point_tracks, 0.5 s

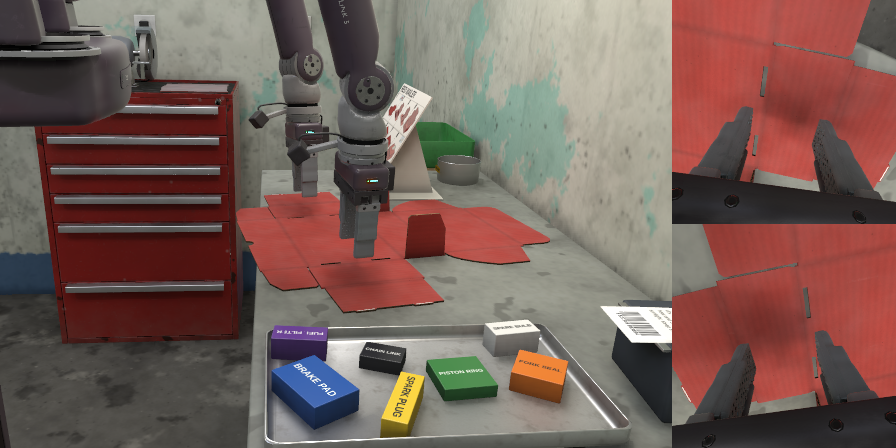R 30 22 893, -4 92 40, -29 -40 87, 56. L -58 -69 1157, 2 97 23, -29 -22 93, 56. Base. Camera 358, 3 -95 -32
0: (360.3, 159.6, 0.845)
1: (364.0, 249.6, 0.860)
2: (347.3, 228.0, 0.926)
10: (302.1, 122.3, 1.129)
11: (299.3, 183.5, 1.192)
12: (309.1, 189.9, 1.121)
base: (0.000, 0.000, 0.000)

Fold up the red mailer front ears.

0: (303.6, 182.6, 0.796)
1: (307.5, 277.3, 0.813)
2: (294.2, 251.7, 0.878)
10: (251.1, 130.3, 1.142)
11: (250.7, 191.0, 1.202)
12: (257.4, 196.9, 1.132)
